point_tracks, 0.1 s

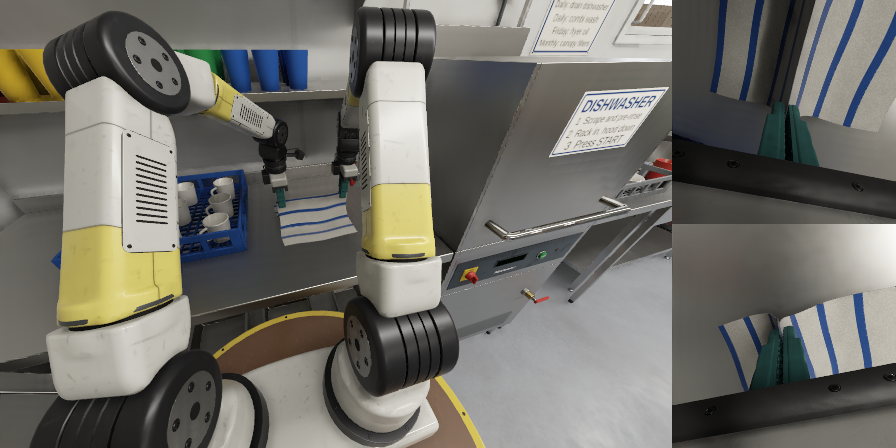R 23 -114 865, -7 67 74, 29 72 -62, 3. L -191 -74 810, -6 66 75, 29 73 -62, 3. Camera 516, 0 -80 -60
0: (344.4, 165.5, 0.776)
1: (340.3, 190.8, 0.872)
2: (342.2, 194.7, 0.858)
10: (276.3, 174.0, 0.721)
11: (281.3, 204.3, 0.803)
12: (280.3, 199.9, 0.817)

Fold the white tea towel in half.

0: (344.8, 152.7, 0.754)
1: (339.9, 177.8, 0.856)
2: (341.5, 181.5, 0.845)
10: (273.7, 160.8, 0.698)
11: (278.5, 191.4, 0.788)
12: (277.4, 186.2, 0.802)
